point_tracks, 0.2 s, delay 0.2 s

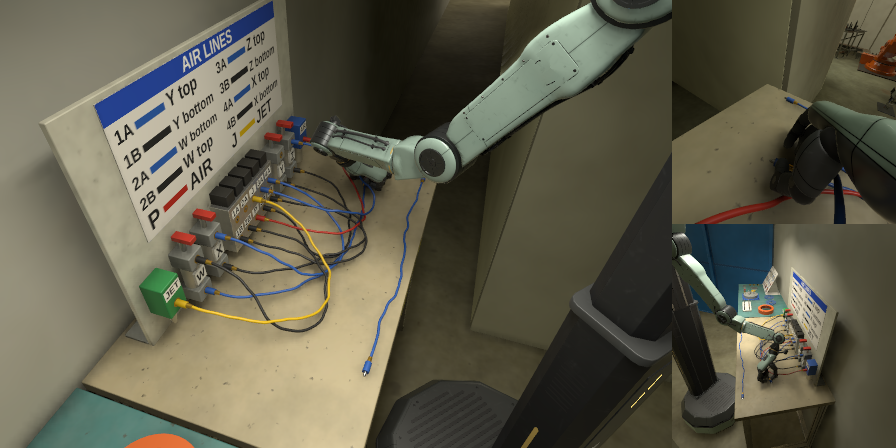R 98 -132 1293, -2 38 92, 99 10 -2, 10, tips 22 36 128, 23 77 130, 8 52 89, -13 49 80. Base. Camera 762, 0 -76 -66
0: (371.4, 158.4, 1.183)
1: (362.5, 178.7, 1.294)
2: (372.4, 179.7, 1.293)
3: (0.022, 0.036, 0.128)
4: (0.023, 0.077, 0.130)
5: (0.008, 0.052, 0.089)
6: (-0.013, 0.049, 0.080)
base: (0.000, 0.000, 0.000)

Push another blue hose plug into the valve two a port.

0: (367.7, 163.3, 1.193)
1: (359.1, 183.0, 1.304)
2: (369.0, 184.0, 1.304)
3: (0.023, 0.035, 0.128)
4: (0.023, 0.077, 0.131)
